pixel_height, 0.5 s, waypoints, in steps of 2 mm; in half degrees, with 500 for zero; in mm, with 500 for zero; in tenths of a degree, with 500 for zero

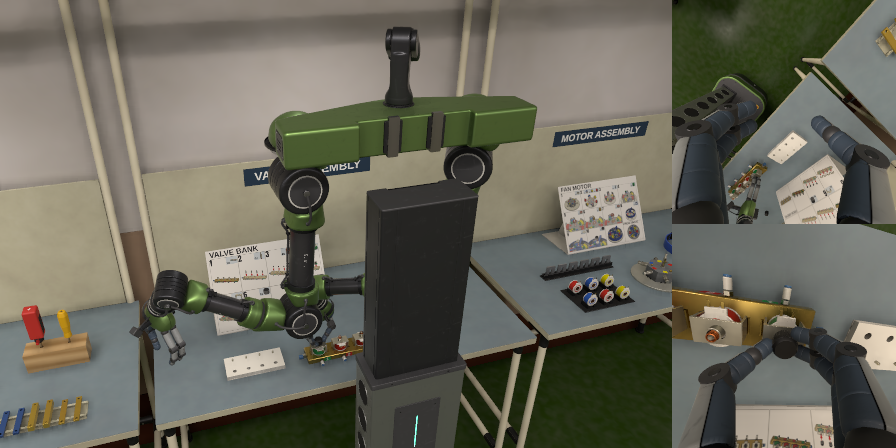R -63 1218 1431, -8 100 -4, -84 -9 -53, 19, tips 0 -19 145, 12 16 146, -12 17 146. L -445 974 1099, 0 100 0, -79 0 61, 60, tips 0 39 145, 12 -38 146, -12 -38 147. Base. Camera 2111, 0 48 88, 100 0 0

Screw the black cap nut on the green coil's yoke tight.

R318338447498639500485t500514495i500492498m500491497 L165350569500500500501i500501500m500500500 B500500500
